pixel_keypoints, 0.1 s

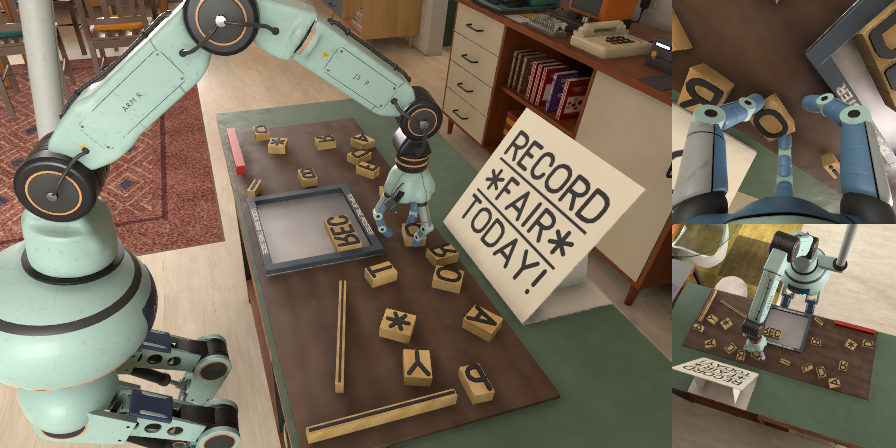R 139 13 994, 0 80 60, -54 -50 68, 52, tips 0 -34 148, 28 16 146, -31 19 147. Base. Camera 1435, 0 -80 -60

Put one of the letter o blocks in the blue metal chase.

R573432500577519505559498496t500502498i500500499m504495497 B500500500
